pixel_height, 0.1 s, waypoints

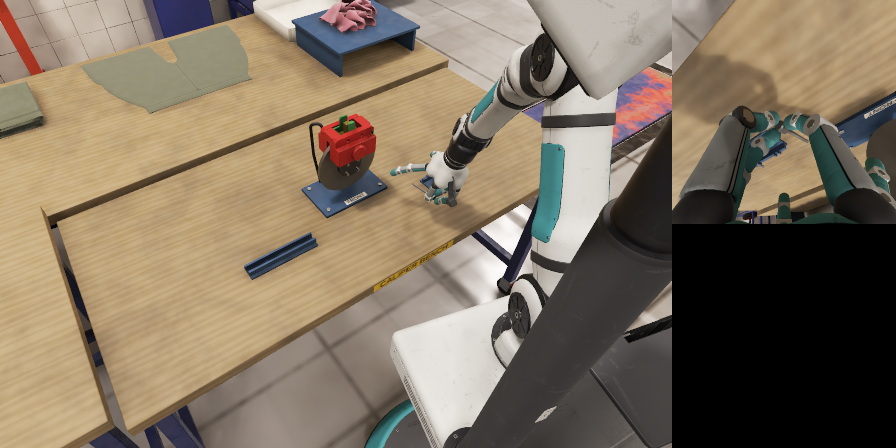R 244 831 863, -17 95 25, -51 -30 80, 155, tips 0 -23 148, 14 -5 148, 69 94 130, -69 95 130, -12 -4 146. Base. Camera 892, -1 74 67, 100 2 0

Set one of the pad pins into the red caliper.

R441181062500501500501i495501498m500500500r500500500l505500498 B500500500
